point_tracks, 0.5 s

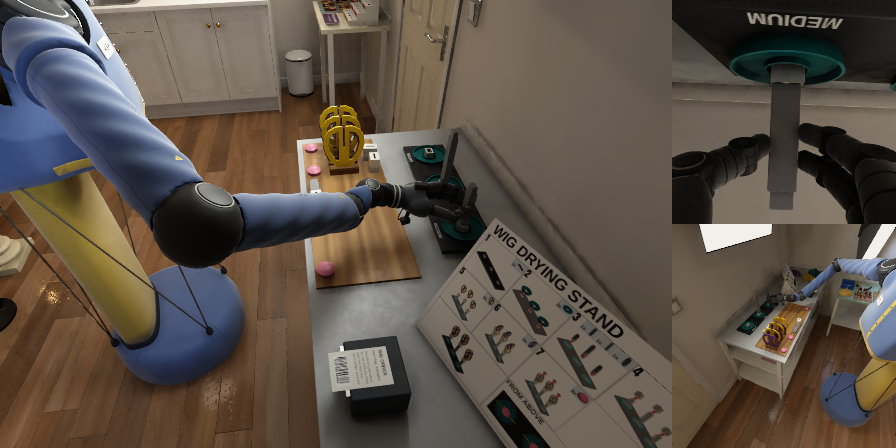R 340 -52 1003, 97 10 21, -9 -69 72, 24, tips 0 -24 176, 15 22 178, -15 23 177. Base. Camera 1556, -2 -74 -68
0: (420.3, 198.7, 0.978)
1: (464.5, 209.0, 0.987)
2: (459.1, 198.4, 1.019)
3: (0.000, -0.024, 0.176)
4: (0.015, 0.022, 0.178)
5: (-0.015, 0.023, 0.177)
base: (0.000, 0.000, 0.000)

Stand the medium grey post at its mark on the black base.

0: (419.8, 199.2, 0.980)
1: (464.2, 210.0, 0.988)
2: (458.3, 198.6, 1.022)
3: (0.000, -0.026, 0.176)
4: (0.015, 0.025, 0.178)
5: (-0.015, 0.025, 0.178)
